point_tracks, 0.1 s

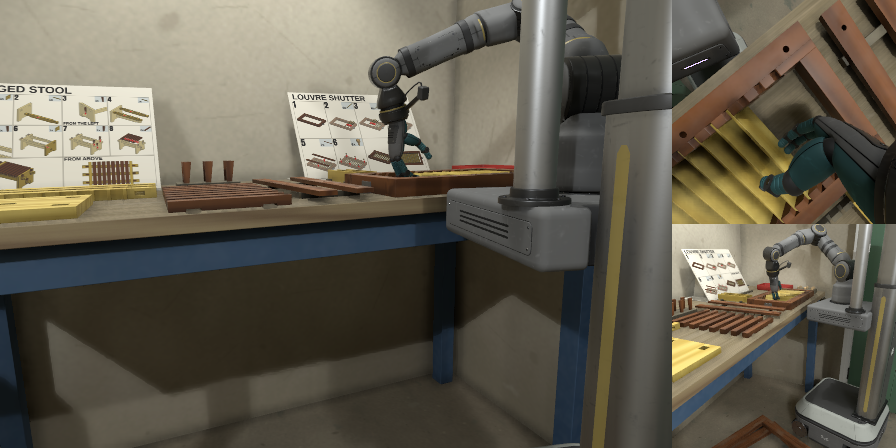R 190 -130 990, 74 51 44, -53 85 -9, 43, tips 13 11 105, 18 67 105, 4 67 105. Base. Camera 893, -2 -99 -17
0: (382.7, 133.0, 0.937)
1: (427.0, 153.1, 0.993)
2: (412.5, 176.8, 0.987)
3: (0.013, 0.011, 0.105)
4: (0.018, 0.067, 0.105)
5: (0.004, 0.067, 0.105)
base: (0.000, 0.000, 0.000)

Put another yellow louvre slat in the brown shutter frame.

0: (381.8, 129.7, 0.937)
1: (426.0, 151.0, 0.991)
2: (412.3, 173.0, 0.987)
3: (0.013, 0.016, 0.105)
4: (0.018, 0.064, 0.105)
5: (0.003, 0.064, 0.105)
